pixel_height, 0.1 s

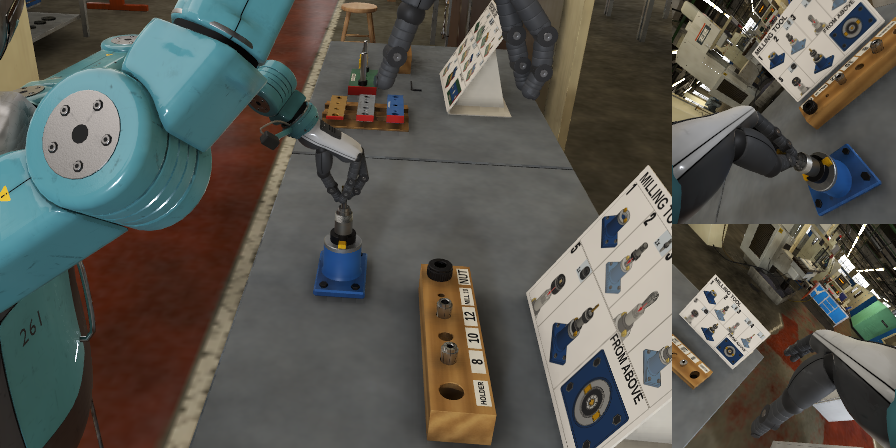R 105 161 559, 0 100 0, 100 0 2, 96, tips 15 -12 123, 21 106 124, 4 106 125. L 27 521 1071, 9 99 8, -100 9 -1, 0, tips 14 -41 124, 22 -47 124, 5 -58 126. Base. Camera 691, 1 48 88, 100 -3 0

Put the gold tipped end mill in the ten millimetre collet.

R456076529 L341195166t502487495i499506497m500508496
